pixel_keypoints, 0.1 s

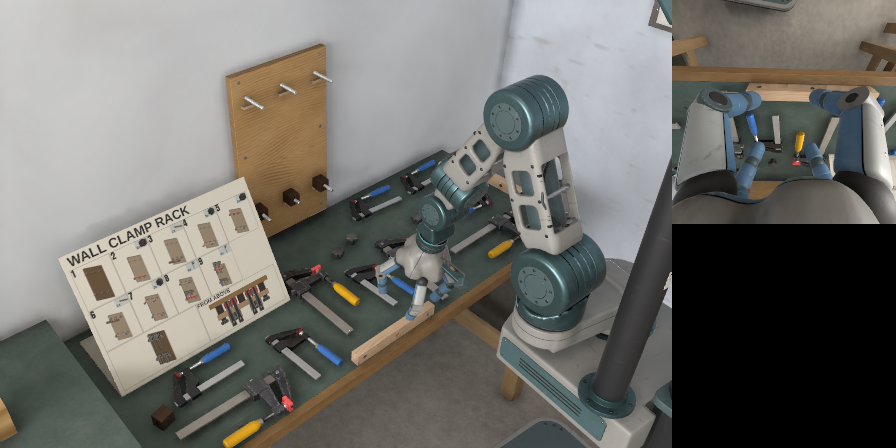R 158 143 1485, -16 66 73, -99 -15 -8, 90, tips 0 -53 158, 57 0 158, 0 57 158, -55 0 158. Base. Camera 1119, 0 -79 -61

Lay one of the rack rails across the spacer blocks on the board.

R592556498599614497558604499t500512500i488500500m500488500r512500500
